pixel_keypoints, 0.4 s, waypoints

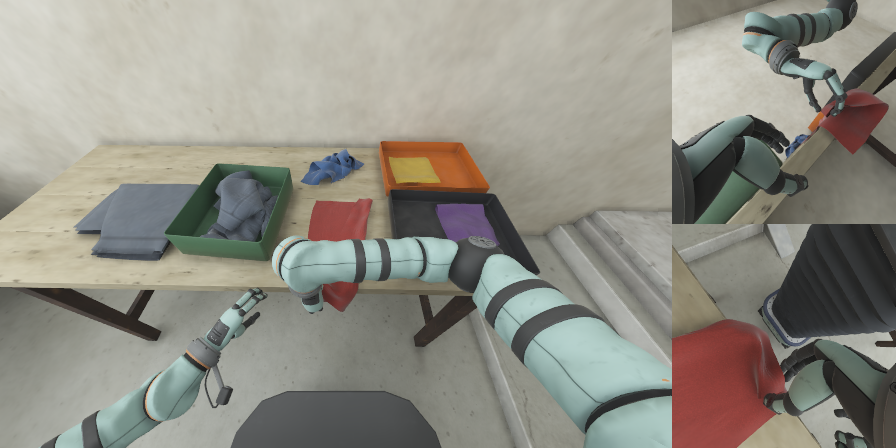R -51 152 536, -9 -3 100, 8 100 4, 28, tips 13 19 104, 18 59 105, 3 59 106. L -181 192 524, 40 -12 91, -32 91 26, 43, tips 13 -11 105, 18 -68 105, 4 -67 105. Base. Head 0 40. Camera 1327, 0 -64 -76

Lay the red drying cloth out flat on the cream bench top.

R478625497477584498478606498t500508500i500494500m500493500 L377664500419639502425602498t500500500i500499500m500500500 B500500500
